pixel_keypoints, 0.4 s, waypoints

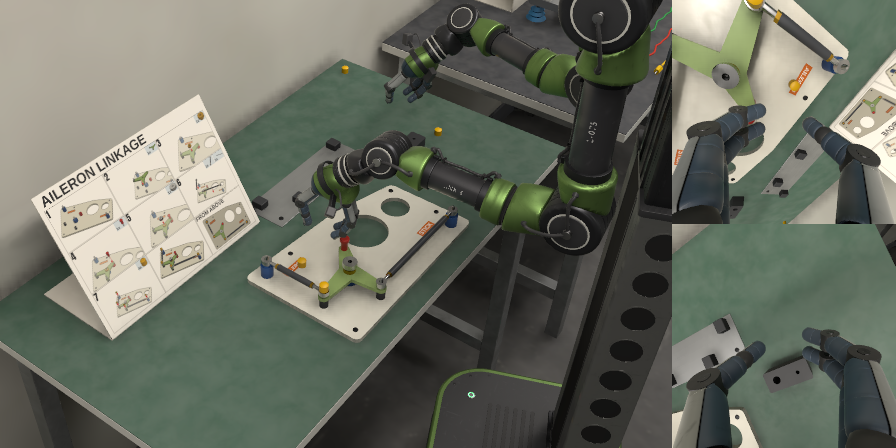R 150 -299 2085, -35 52 78, 81 -24 53, 40, tips 0 -29 145, 12 28 147, -12 28 146. L -25 0 1740, -22 64 73, -95 -31 -1, 40, tips 0 29 146, 12 -28 147, -12 -28 147. Base. Camera 1270, 2 -75 -66

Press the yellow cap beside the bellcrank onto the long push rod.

R584257500551312499574305501t500500500i500500500m500500500 L459461526448530522479532517i500500500m500500500
